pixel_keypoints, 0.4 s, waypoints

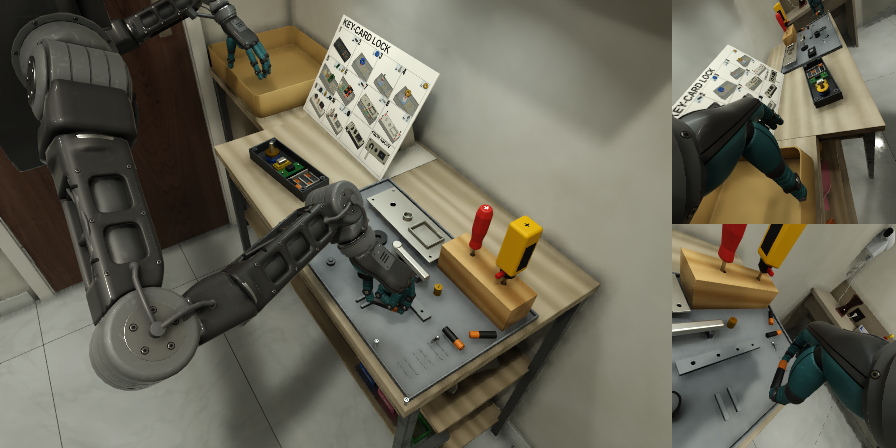R 93 144 847, -2 77 63, 90 30 -33, 29, tips 15 15 124, 16 75 125, 6 45 63, -10 43 55. L -260 -446 1333, 1 71 71, -84 -38 39, 96, tips 15 12 123, 21 -106 124, 4 -106 125, -13 -107 122. Base. Camera 783, -1 -71 -71

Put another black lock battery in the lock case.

R535490566524566543542567562t501519497i501483497r500500500 L403206500 B500500500
